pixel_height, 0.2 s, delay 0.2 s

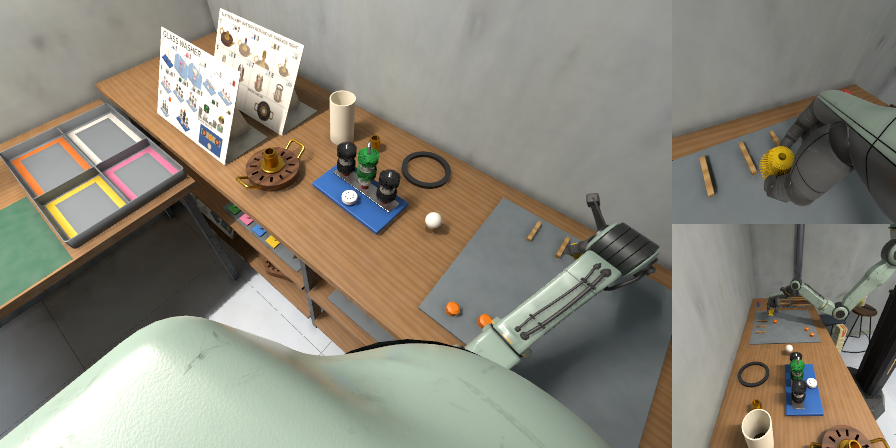R 584 639 363, 2 91 42, 100 -1 -2, 27, tips 20 22 148, 20 84 150, 8 52 84, -14 49 74. Base. Camera 767, 0 82 57, 100 0 0

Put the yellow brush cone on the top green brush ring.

R551224162500499501485t500507499i501493499m500500500r500500500 B500500500
